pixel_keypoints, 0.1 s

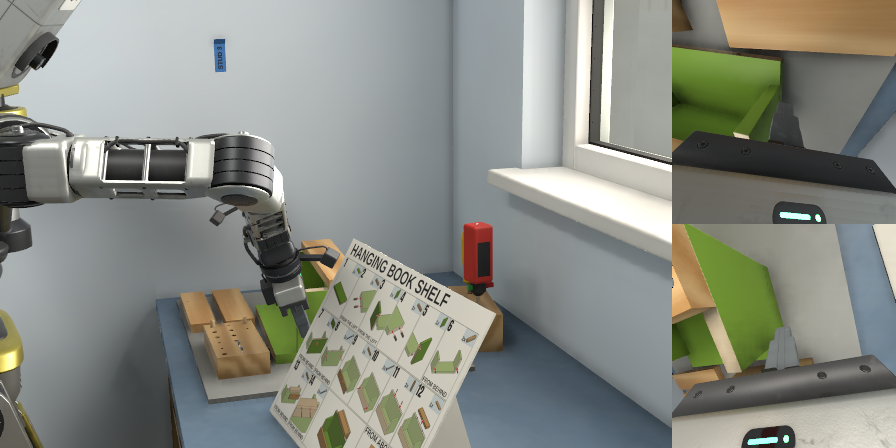R -54 181 1643, 27 83 49, 15 47 -87, 0. L -131 95 1972, 26 97 1, -1 -1 100, 0. Base. Camera 613, -3 -98 -22

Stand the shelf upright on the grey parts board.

R448571500 L421494501437576503436578499 B500500500
